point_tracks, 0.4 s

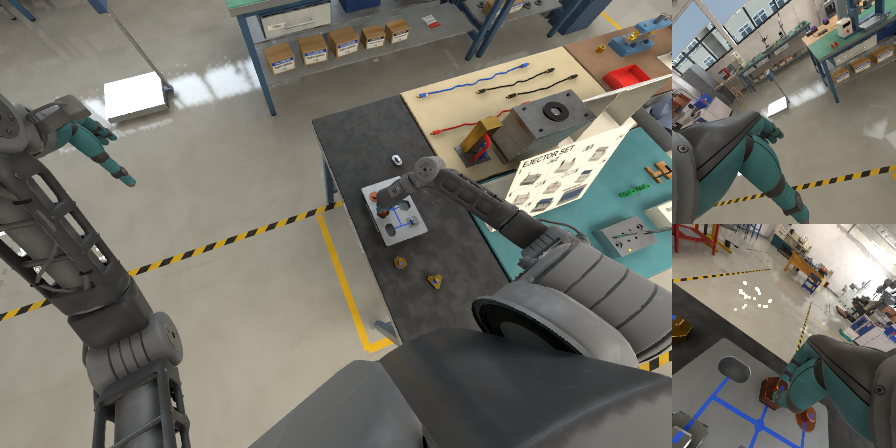R 178 -54 824, -2 30 95, -94 33 -12, 4, tips 16 34 124, 16 62 125, 7 45 63, -10 43 55. L -408 -123 417, 0 31 95, 59 77 -25, 96, tips 15 12 123, 21 -106 124, 4 -106 125, -13 -107 122. Base. Camera 835, 0 -31 -95
0: (392.0, 194.4, 0.710)
1: (386.5, 207.2, 0.826)
2: (380.4, 209.3, 0.823)
3: (0.016, 0.034, 0.124)
4: (0.016, 0.062, 0.125)
5: (0.007, 0.045, 0.063)
6: (-0.010, 0.043, 0.055)
10: (33.2, 104.0, 0.303)
11: (126.8, 179.2, 0.402)
12: (105.5, 135.9, 0.431)
13: (0.015, 0.012, 0.123)
14: (0.021, -0.106, 0.124)
15: (0.004, -0.106, 0.125)
16: (-0.013, -0.107, 0.122)
base: (0.000, 0.000, 0.000)

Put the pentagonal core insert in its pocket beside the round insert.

0: (391.7, 194.5, 0.710)
1: (385.7, 207.5, 0.826)
2: (380.8, 209.2, 0.824)
3: (0.017, 0.045, 0.121)
4: (0.018, 0.052, 0.122)
6: (-0.010, 0.042, 0.056)
10: (33.1, 103.9, 0.302)
11: (126.7, 179.1, 0.402)
12: (105.4, 135.8, 0.431)
